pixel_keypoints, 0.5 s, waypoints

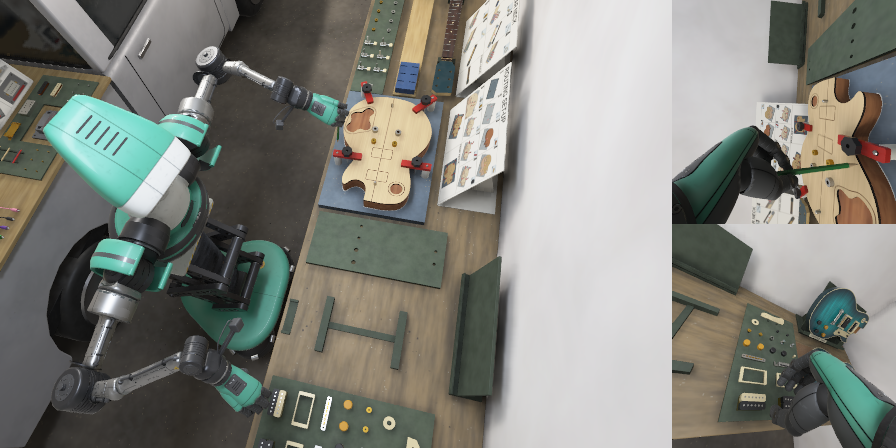R -193 404 1042, 8 42 90, 79 53 -31, 28, tips 15 25 124, 21 68 125, 4 69 125, -12 69 122, -27 71 109. L 22 -337 1360, 59 -8 80, -69 -58 44, 0, tips 18 -33 126, 20 -45 120, 4 -40 62, -10 -32 91, -19 -33 79. Base. Camera 1303, -8 -43 -90

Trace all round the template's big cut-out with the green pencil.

R408737500413732501429754499t500500501i499500500m500500500r500501500l500501500 L489317540510320535514325535t504488496i503494503m503500506r501500501l503502493 B500500500
